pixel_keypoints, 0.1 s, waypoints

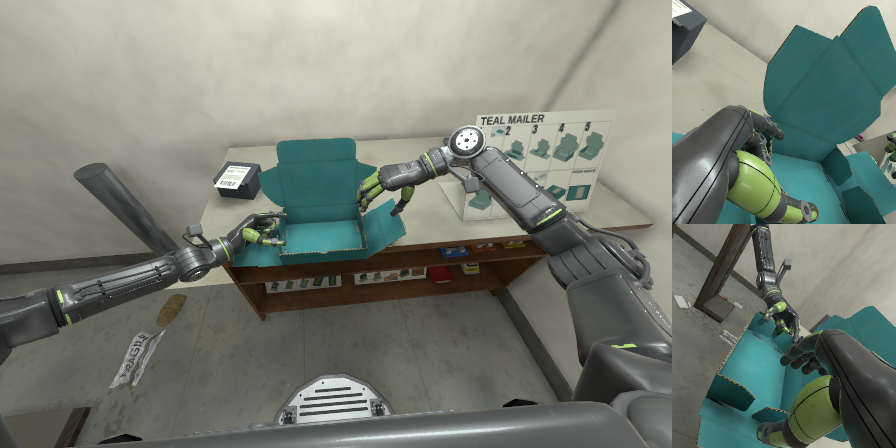R 107 -37 562, -31 65 69, -95 -15 -29, 72, tips 15 5 125, 21 88 126, 4 94 125, -12 94 122, -28 96 107. L -144 13 610, 98 5 18, 8 76 -65, 55, tips 20 1 125, 17 -94 126, 6 -44 73, -10 -40 65, -21 -40 58. Base. Head -4 49. Camera 1352, 0 -66 -75

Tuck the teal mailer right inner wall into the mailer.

R595422525572481510552472516t500515500i500485500m500485500r500484500l500480502 L399504505445527501447491510t495500500i498498499m500500500r500500500l500500500 B500500500 E497499
